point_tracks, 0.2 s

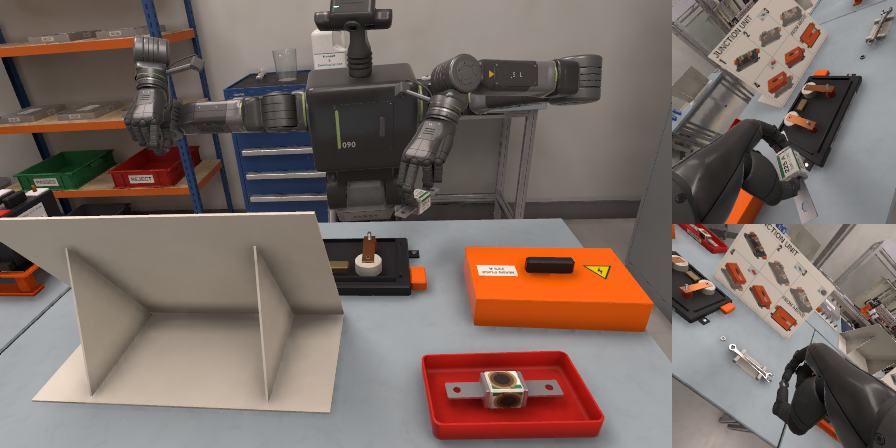R -372 -150 943, 8 88 46, -1 46 -89, 1, tips 18 35 106, 19 58 107, 7 45 62, -10 43 56, -22 42 51. L 156 -57 826, 7 87 48, 61 -42 67, 45, tips 15 -17 124, 24 -76 125, 7 -77 125, -10 -43 56, -22 -42 51. Base. Camera 467, -8 -88 -46
0: (148.3, 97.4, 0.888)
1: (165.3, 152.1, 0.953)
2: (161.8, 155.3, 0.934)
3: (0.018, 0.035, 0.106)
4: (0.019, 0.058, 0.107)
5: (0.007, 0.045, 0.062)
6: (-0.010, 0.043, 0.056)
7: (-0.022, 0.042, 0.051)
10: (418.5, 131.2, 0.769)
11: (425.4, 186.6, 0.848)
12: (408.8, 199.3, 0.805)
13: (0.015, -0.017, 0.124)
14: (0.024, -0.076, 0.125)
15: (0.007, -0.077, 0.125)
16: (-0.010, -0.043, 0.056)
17: (-0.022, -0.042, 0.051)
base: (0.000, 0.000, 0.000)

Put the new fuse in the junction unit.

0: (148.3, 97.4, 0.888)
1: (165.3, 152.2, 0.952)
2: (161.9, 155.2, 0.935)
3: (0.019, 0.042, 0.103)
4: (0.020, 0.052, 0.104)
5: (0.007, 0.044, 0.063)
7: (-0.021, 0.041, 0.051)
10: (403.5, 132.5, 0.765)
11: (411.6, 189.8, 0.837)
12: (394.3, 198.7, 0.809)
13: (0.017, -0.040, 0.119)
14: (0.023, -0.064, 0.123)
15: (0.006, -0.065, 0.122)
16: (-0.011, -0.043, 0.055)
17: (-0.021, -0.041, 0.052)
